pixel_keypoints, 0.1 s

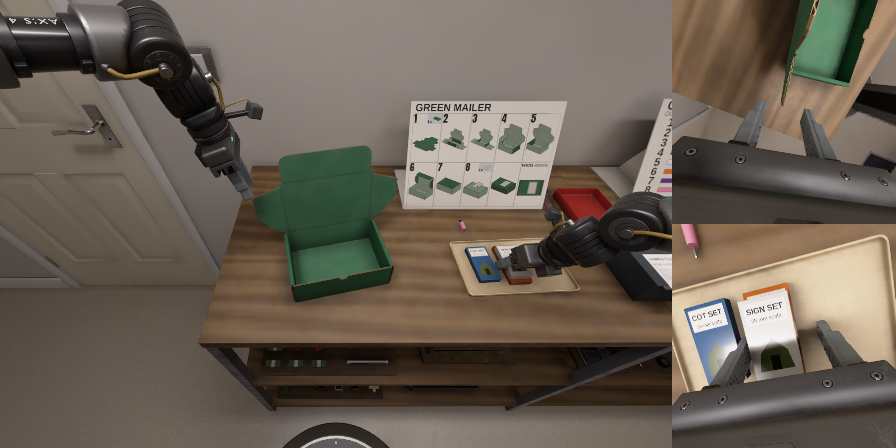R 454 101 720, -2 33 94, 100 -4 3, 78. L -187 -79 604, 25 65 72, 22 68 -70, 43. Base. Head 0 49. Camera 628, 0 -66 -75

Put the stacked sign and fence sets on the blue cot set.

R713542500668559501689558499 B500500500
